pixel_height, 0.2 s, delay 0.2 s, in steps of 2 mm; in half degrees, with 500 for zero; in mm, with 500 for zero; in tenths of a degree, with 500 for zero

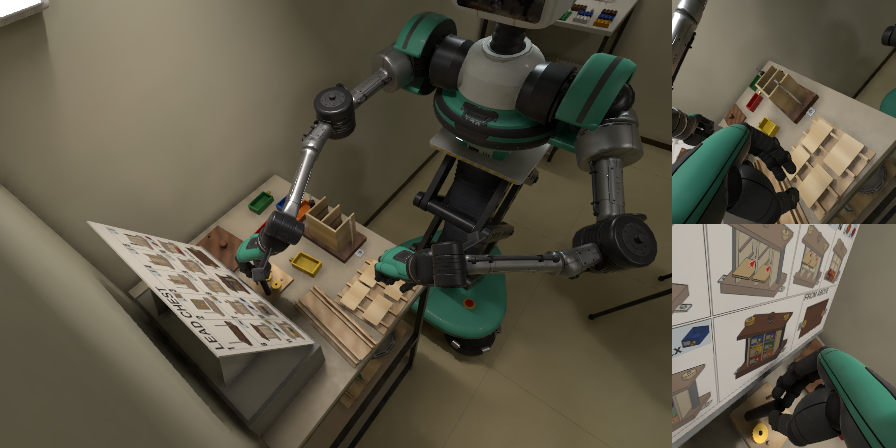R -260 764 474, 1 100 -1, -95 1 30, 10, tips 15 34 125, 23 60 125, 6 58 126, -10 41 66, -21 40 59. L 70 708 399, -7 100 -5, 58 0 -81, 13, tips 15 -33 124, 24 -61 125, 7 -61 125, -10 -40 66, -21 -39 60. Base. Camera 1672, -7 78 63, 100 9 0

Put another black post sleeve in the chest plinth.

R259273454500500500490t501510497i499497499m500495498r500500498l500500498 Lt500500500i501499500m500500500r500500500l500500500 B500500500
